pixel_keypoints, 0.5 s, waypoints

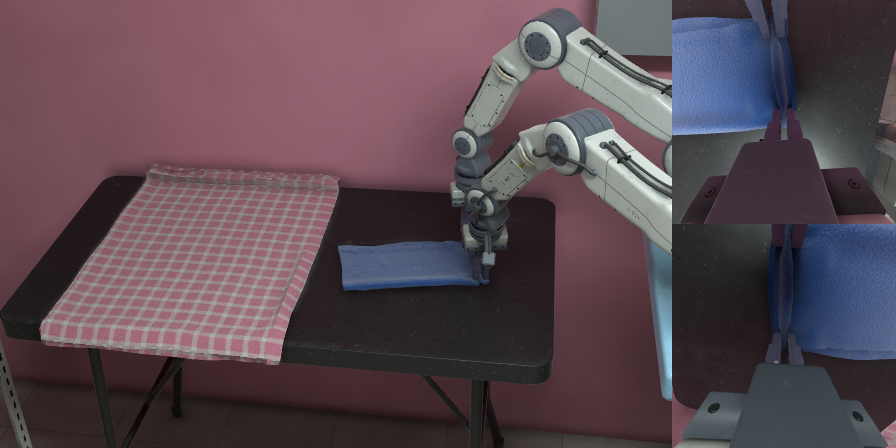R 283 37 2096, 5 85 53, -100 5 1, 7. L 291 100 1994, 4 63 77, 100 -6 0, 7. Camera 1915, -5 -85 -53

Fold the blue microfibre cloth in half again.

R629443496632516496622517496 L642508496643563496632565496
